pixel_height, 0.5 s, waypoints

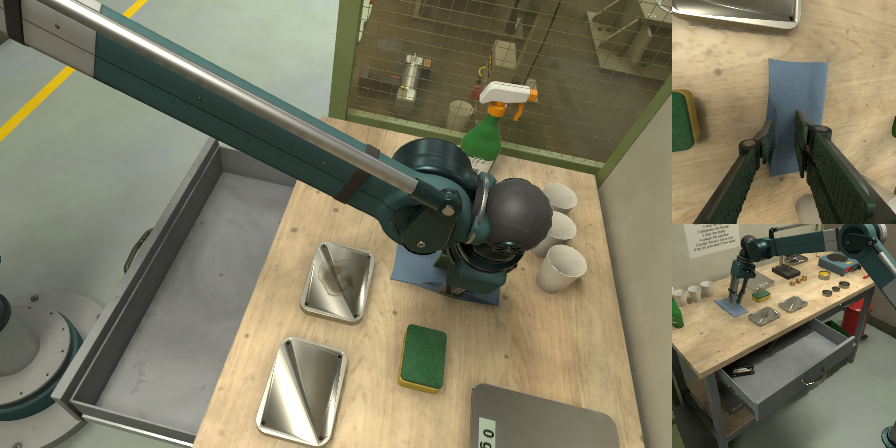R 264 681 446, 8 94 33, 22 -34 91, 33. Camera 870, 7 78 63, 100 -9 0

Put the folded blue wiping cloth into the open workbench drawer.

R447264220484474496500
